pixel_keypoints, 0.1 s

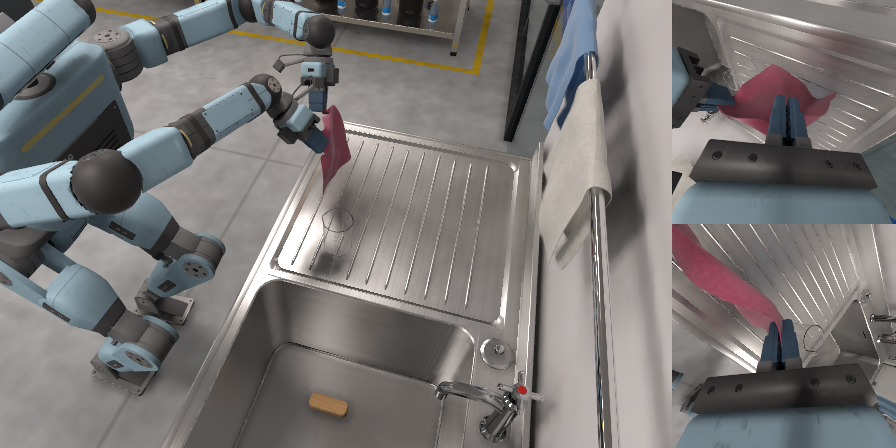R -37 -184 1127, 67 55 49, 53 11 -84, 2. L -45 -291 1213, -3 96 29, 36 -26 89, 2. Camera 1831, 0 -65 -76

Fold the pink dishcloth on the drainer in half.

R449338513484390508486389513 L485257511485332508482332513
